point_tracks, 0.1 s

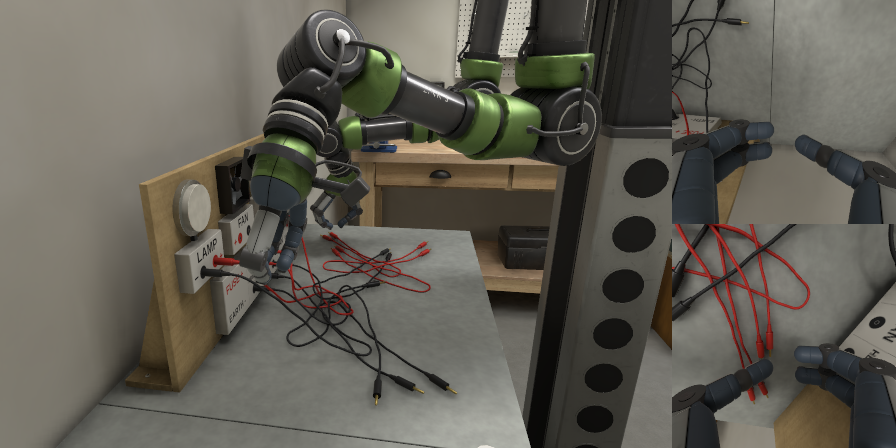R -6 9 1117, -19 92 34, -87 0 -50, 20, tips 0 -19 129, 12 18 130, -12 18 130. L -74 55 482, -20 91 36, -18 33 -93, 20, tips 0 19 129, 12 -18 130, -12 -18 130. Base. Camera 1252, -2 -95 -33
0: (342.0, 180.6, 1.077)
1: (339.5, 226.4, 1.127)
2: (325.6, 226.5, 1.107)
3: (0.000, -0.019, 0.129)
4: (0.012, 0.018, 0.130)
5: (-0.012, 0.018, 0.130)
10: (284.3, 167.8, 0.439)
11: (260.0, 282.7, 0.463)
12: (272.1, 266.4, 0.500)
13: (0.000, 0.019, 0.129)
14: (0.012, -0.018, 0.130)
15: (-0.012, -0.018, 0.130)
base: (0.000, 0.000, 0.000)

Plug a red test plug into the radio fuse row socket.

0: (343.5, 184.8, 1.088)
1: (342.8, 229.7, 1.140)
2: (328.7, 230.1, 1.122)
3: (0.000, -0.018, 0.129)
10: (284.3, 167.9, 0.438)
11: (260.1, 282.8, 0.463)
12: (272.2, 266.6, 0.500)
14: (0.012, -0.019, 0.130)
15: (-0.012, -0.019, 0.130)
